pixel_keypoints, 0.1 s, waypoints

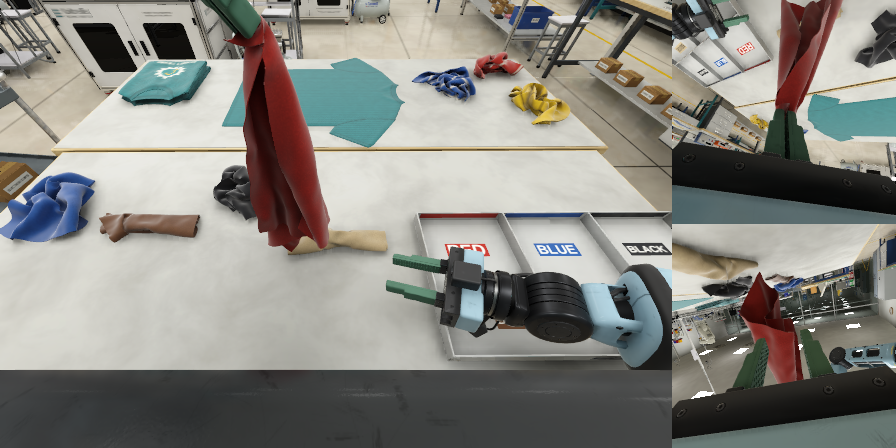R 99 80 425, -93 -15 34, -34 74 -58, 40. L -83 -179 226, 45 23 86, -73 -46 50, 2. Base. Head 0 52. Camera 1362, 0 -62 -79

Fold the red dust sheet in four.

R642598501563549500556596500 L233052480397191502411192519 B500501500 E496497
